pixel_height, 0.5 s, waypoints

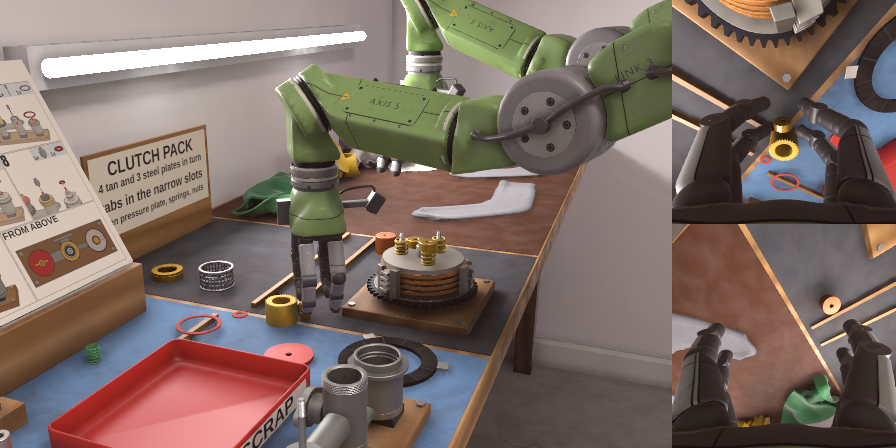R 144 250 1172, 0 100 0, -81 0 -59, 126, tips 18 -74 147, 18 74 146, -18 74 146, -18 -74 147. L -29 360 846, 1 100 0, 19 0 -98, 30, tips 18 23 147, 18 -23 146, -18 -23 147, -18 23 147. Base. Camera 391, 0 29 96, 100 1 0

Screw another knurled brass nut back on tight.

R421159142500500500500t500500500i500500500m500499501r500500500 L317305017500500500499t500499500i500501500m500501500r500499500 B500500500
